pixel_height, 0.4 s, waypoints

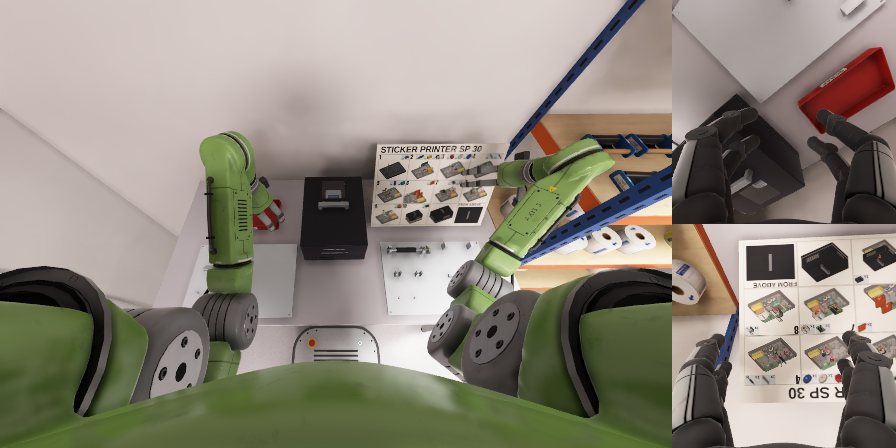R 469 528 462, 0 82 57, -100 0 0, 126, tips 18 -74 147, 18 74 147, -18 74 147, -18 -74 147. L -207 557 348, 0 100 8, -77 -5 64, 65, tips 18 44 147, 18 -37 147, -18 -37 147, -18 37 147. Base. Head 0 60. Camera 752, 0 87 50, 100 0 0

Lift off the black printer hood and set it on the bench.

R488178224i500500500m500500500 L283206203498530502452t500473495i500534490m500534490r500466490 B500500500
